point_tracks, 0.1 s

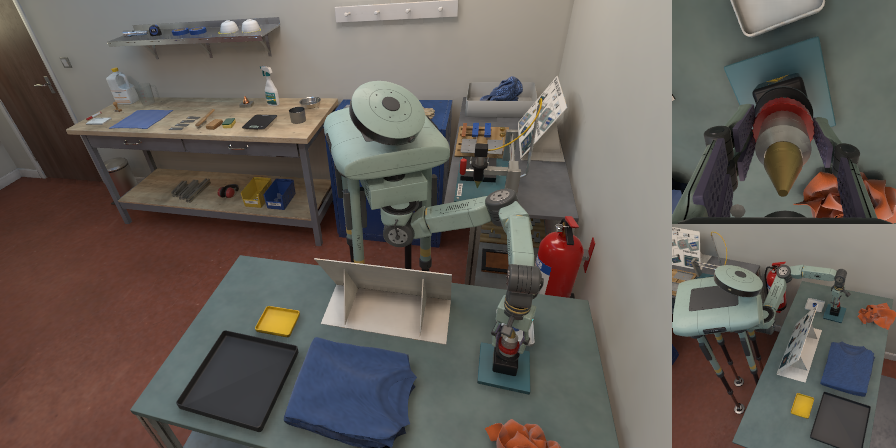R 483 329 1182, 11 80 60, 81 28 -52, 54. Base. Camera 1977, -11 -80 -59
0: (514.6, 312.4, 1.110)
1: (495.1, 335.7, 1.201)
2: (522.2, 347.0, 1.163)
base: (0.000, 0.000, 0.000)

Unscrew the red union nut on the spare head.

0: (514.2, 312.3, 1.111)
1: (496.4, 340.8, 1.187)
2: (519.4, 341.3, 1.178)
